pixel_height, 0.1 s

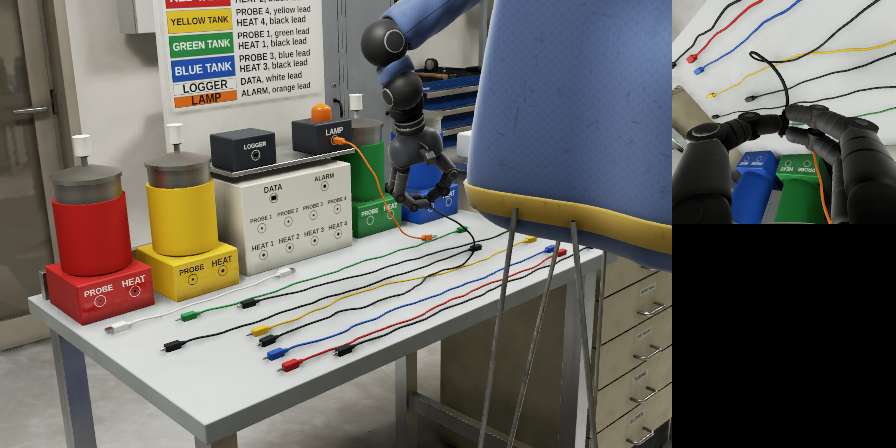R 178 429 1589, 21 93 29, -94 28 -19, 4, tips 0 -15 159, 15 11 161, -15 13 161. Base. Camera 575, -1 28 96, 100 3 0

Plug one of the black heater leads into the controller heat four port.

R413204144500485495496t500508495i500493496m500490495 B500500500
